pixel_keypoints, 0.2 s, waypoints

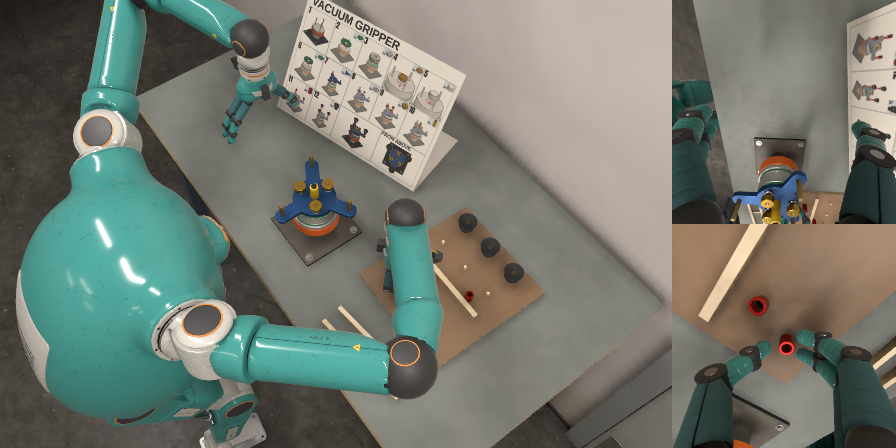R 126 108 1386, 1 51 86, -20 84 -50, 27, tips 0 -23 145, 12 21 146, -12 22 147. L -163 -230 1439, 0 51 86, 82 -49 30, 126, tips 0 84 140, 12 -83 141, -12 -83 141. Base. Camera 1284, 0 -51 -86

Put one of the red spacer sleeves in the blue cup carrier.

R563535502560559503557592500t500499501i500500500m500499500 Lt500501500i500501500m500500500 B500500500
